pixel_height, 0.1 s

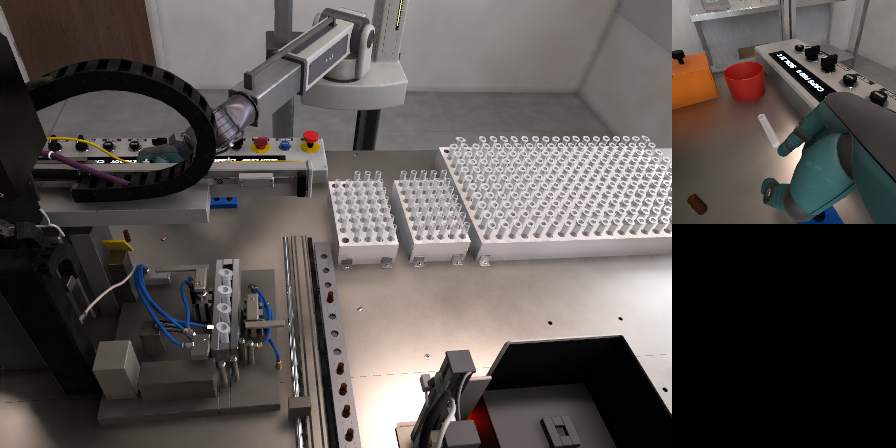R -378 757 849, -37 76 -53, -82 0 58, 11, tips 15 26 122, 15 69 123, 7 36 87, -9 31 78, -18 32 70. Camera 822, 6 70 71, 100 -8 0

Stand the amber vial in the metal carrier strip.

R138194064499482501501t500500500i500500500m500500500r500500500l500500500
